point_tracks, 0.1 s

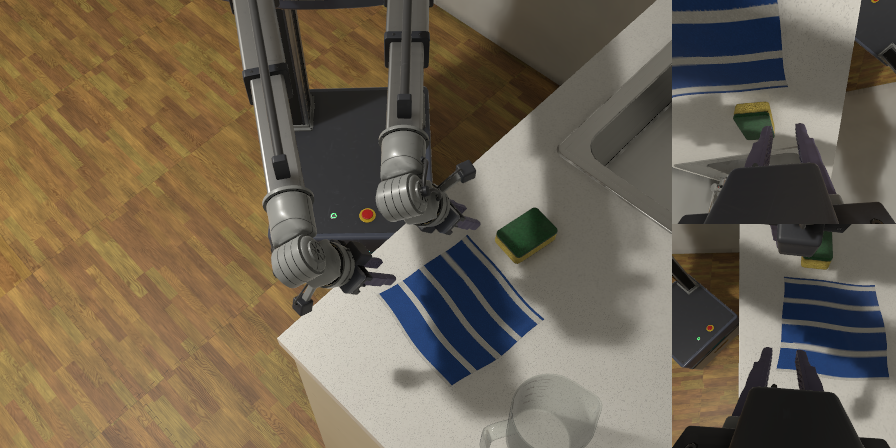R 77 79 1263, 54 11 83, 56 70 -45, 27. L 225 -12 1303, 54 11 83, -56 -70 45, 27. Camera 2144, -8 -50 -86
0: (342.5, 265.7, 1.163)
1: (372.6, 260.1, 1.274)
2: (389.1, 280.7, 1.252)
10: (435.6, 207.0, 1.203)
11: (456.9, 206.5, 1.314)
12: (474.1, 225.2, 1.293)

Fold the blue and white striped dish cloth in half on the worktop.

0: (343.6, 273.6, 1.187)
1: (373.1, 267.4, 1.297)
2: (389.4, 287.6, 1.276)
10: (435.0, 215.8, 1.227)
11: (456.0, 214.6, 1.338)
12: (472.9, 233.1, 1.317)
